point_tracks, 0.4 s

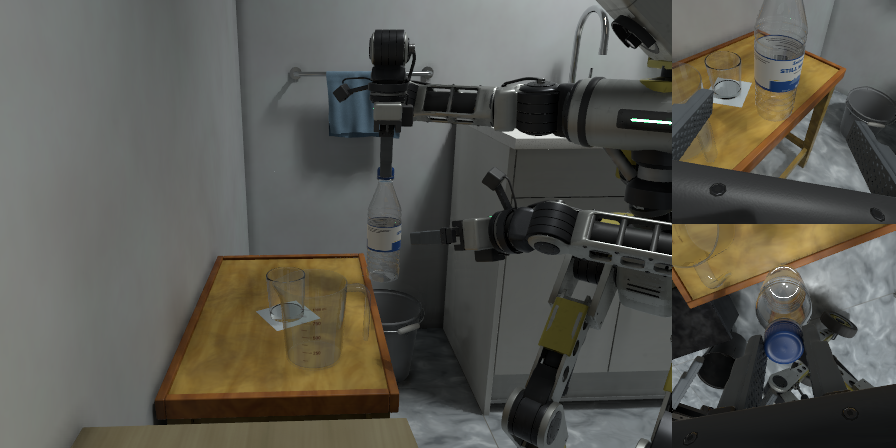R 91 -103 1008, 0 95 31, 8 -31 95, 30. L 182 19 941, -58 6 81, 81 -7 59, 110. Camera 539, 0 -95 -31
0: (386.7, 100.0, 0.971)
1: (384.9, 169.9, 0.985)
2: (384.7, 163.9, 1.032)
10: (499.7, 230.6, 0.844)
11: (467.0, 231.4, 0.979)
12: (414.2, 237.5, 0.903)

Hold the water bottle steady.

0: (402.7, 101.0, 0.946)
1: (400.5, 170.8, 0.974)
2: (400.1, 168.3, 0.993)
10: (491.3, 237.1, 0.876)
11: (453.2, 228.1, 1.008)
12: (407.1, 242.3, 0.922)
